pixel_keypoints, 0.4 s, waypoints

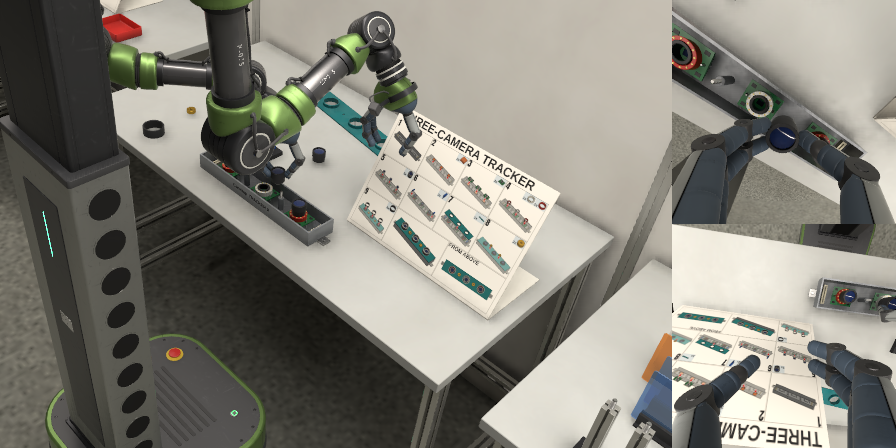R 110 -168 1561, -8 77 63, -84 -39 37, 51, tips 0 -35 145, 12 34 146, -12 34 147. L -133 -124 1746, -7 77 63, 96 21 -15, 28, tips 0 23 145, 12 -22 146, -12 -22 146. Base. Camera 1123, 8 -77 -63

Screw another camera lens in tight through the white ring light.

R560304500568390499536370501t500500500i500500500m500501500 L444354500449421500435417499t500490497i500509497m500509497 B492541501
